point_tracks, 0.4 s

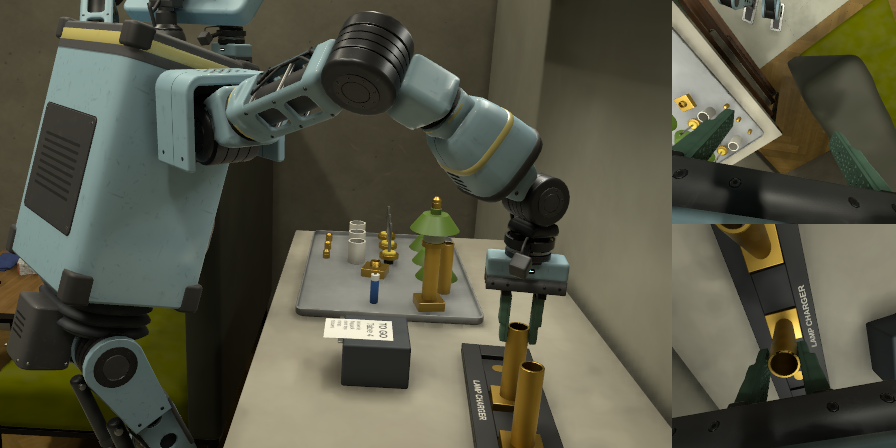R 269 162 1006, -4 96 28, -99 -8 14, 31. L -253 -312 1646, -4 96 28, -64 -24 73, 110. Base. Camera 1382, 4 -96 -28
0: (526.4, 255.5, 0.973)
1: (534.6, 334.1, 1.003)
2: (499.4, 330.5, 1.010)
10: (230.4, 42.8, 1.612)
11: (217.0, 91.4, 1.693)
12: (245.1, 96.8, 1.598)
base: (0.000, 0.000, 0.000)

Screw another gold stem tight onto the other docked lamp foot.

0: (526.2, 255.6, 0.973)
1: (533.4, 334.4, 1.002)
2: (500.2, 330.2, 1.011)
10: (230.5, 43.0, 1.612)
11: (217.2, 91.6, 1.694)
12: (245.2, 96.9, 1.598)
